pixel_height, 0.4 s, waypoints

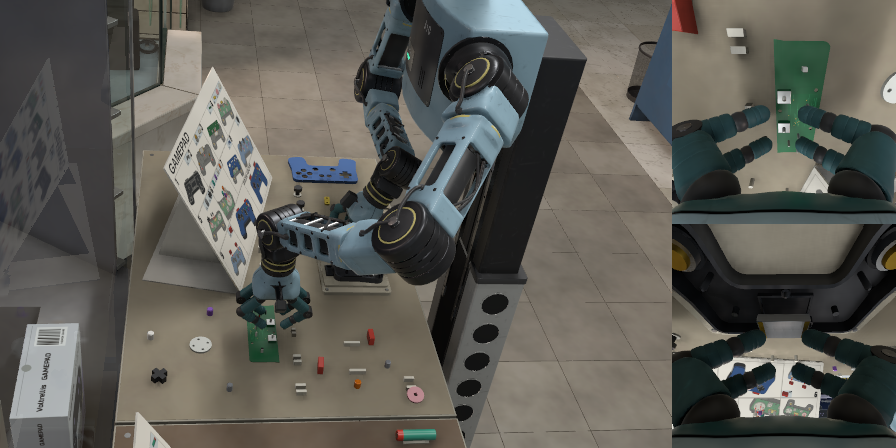R 121 1026 1354, -50 86 -7, 14 0 -99, 31, tips 19 -23 110, 19 23 110, -19 15 106, -19 -16 106. L 11 1045 1124, 0 100 0, -99 0 -13, 23, tips 19 20 110, 19 -20 110, -19 -20 110, -19 20 110. Base. Camera 1069, 7 58 81, 99 -12 0

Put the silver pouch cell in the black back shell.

R332246037500500501485t500504499i500493496m500502500r500498501 L271323023500500500499t500500500i500500500m500500500r500500500
